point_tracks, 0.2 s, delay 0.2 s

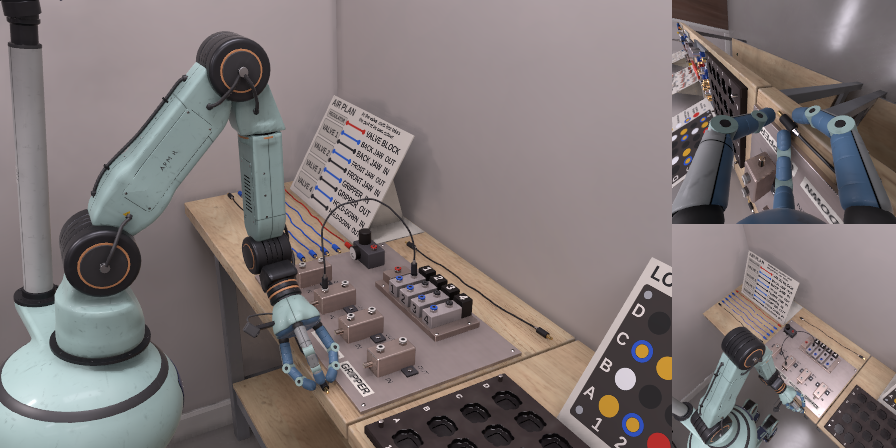R -29 267 1150, 40 86 -33, 2 35 94, 23, tips 0 -20 147, 17 9 146, -17 10 147. Camera 755, -2 -90 -44
0: (292.4, 314.2, 1.190)
1: (317.9, 374.8, 1.130)
2: (318.9, 378.1, 1.171)
3: (0.000, -0.020, 0.147)
4: (0.017, 0.009, 0.146)
5: (-0.017, 0.010, 0.147)

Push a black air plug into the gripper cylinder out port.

0: (293.1, 315.8, 1.189)
1: (318.6, 376.5, 1.129)
2: (319.7, 379.8, 1.170)
5: (-0.018, 0.011, 0.146)
